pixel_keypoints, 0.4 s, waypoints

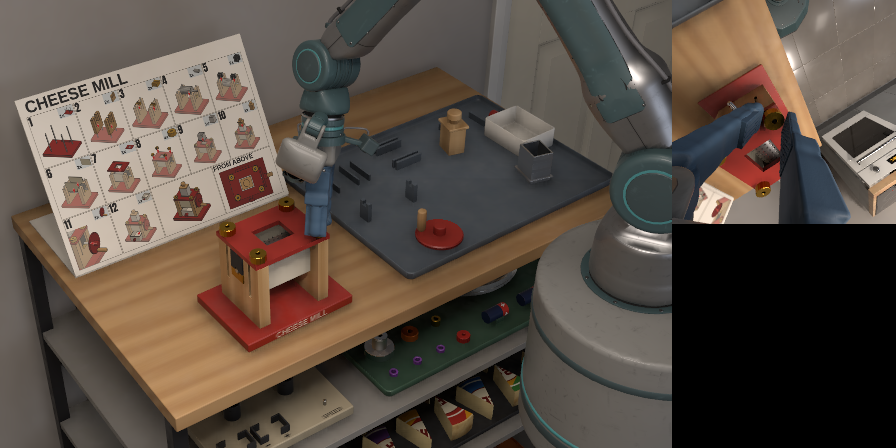R -30 5 1697, -6 95 30, -13 29 -95, 27. Base. Camera 1165, 1 -81 -59

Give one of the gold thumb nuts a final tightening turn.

R485377495483485497478499494 B500500500
